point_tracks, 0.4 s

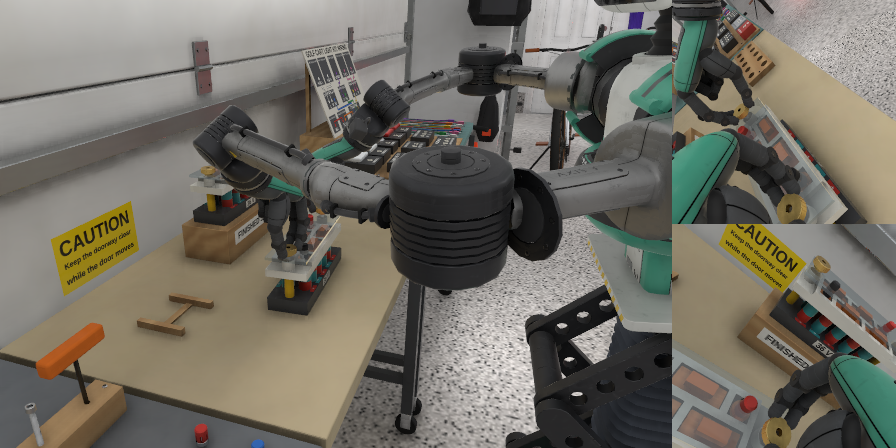R -24 -34 954, -3 92 38, -95 -15 29, 18, tips 15 30 124, 24 64 125, 6 64 124, -10 42 56, -22 41 51. L -75 34 789, 1 91 41, -43 38 -82, 17, tips 16 -30 125, 24 -63 125, 7 -63 126, -10 -42 57, -22 -41 52. Base. Camera 1298, 0 -92 -38
0: (323.5, 141.5, 0.908)
1: (331.6, 206.2, 0.949)
2: (312.4, 203.3, 0.960)
3: (0.015, 0.030, 0.124)
4: (0.024, 0.064, 0.125)
5: (0.006, 0.064, 0.124)
6: (-0.010, 0.042, 0.056)
7: (-0.022, 0.041, 0.051)
10: (282.1, 171.1, 0.740)
11: (280.2, 250.3, 0.774)
12: (292.4, 240.3, 0.805)
13: (0.016, -0.030, 0.125)
14: (0.024, -0.063, 0.125)
15: (0.007, -0.063, 0.126)
16: (-0.010, -0.042, 0.057)
17: (-0.022, -0.041, 0.052)
base: (0.000, 0.000, 0.000)

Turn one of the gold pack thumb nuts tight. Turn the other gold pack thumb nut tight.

0: (321.9, 141.9, 0.904)
1: (324.8, 206.7, 0.945)
2: (317.5, 202.8, 0.962)
3: (0.018, 0.045, 0.119)
4: (0.023, 0.057, 0.123)
5: (0.006, 0.058, 0.122)
6: (-0.010, 0.043, 0.056)
7: (-0.021, 0.041, 0.052)
10: (281.6, 170.7, 0.741)
11: (280.5, 246.8, 0.784)
12: (293.4, 243.1, 0.795)
13: (0.015, -0.046, 0.120)
14: (0.023, -0.055, 0.123)
15: (0.006, -0.052, 0.121)
16: (-0.011, -0.043, 0.055)
17: (-0.021, -0.041, 0.052)
